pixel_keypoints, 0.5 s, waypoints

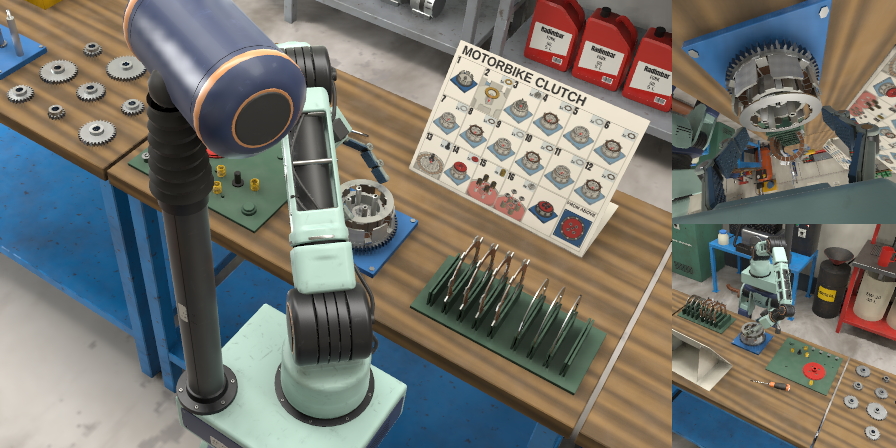R 58 -53 1618, 55 79 26, 55 -58 60, 120. Base. Camera 2113, 5 -69 -72

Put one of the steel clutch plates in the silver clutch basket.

R494386502510489504544433500 B500500500
